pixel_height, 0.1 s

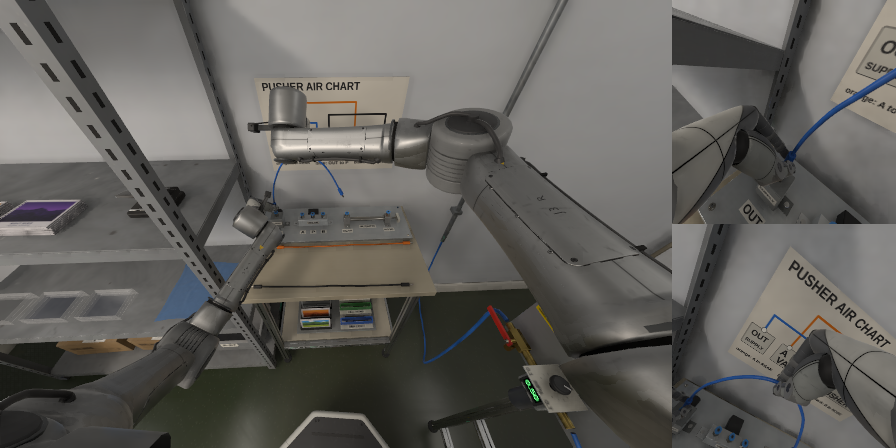R -119 326 654, -1 97 26, -1 -26 97, 0, tips 17 43 135, 18 56 136, 7 49 67, -11 46 60. L -242 557 667, 44 61 66, 83 0 -55, 0, tips 17 -39 134, 17 -63 136, 7 -49 67, -11 -46 60. Base. Head 3 44. Camera 669, 0 70 72, 100 0 0

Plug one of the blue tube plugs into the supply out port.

R297151343t501515496i502487496m500500500r500500500 L272205112500500500499t501485495i502514495m500500500r500500500 B500500500
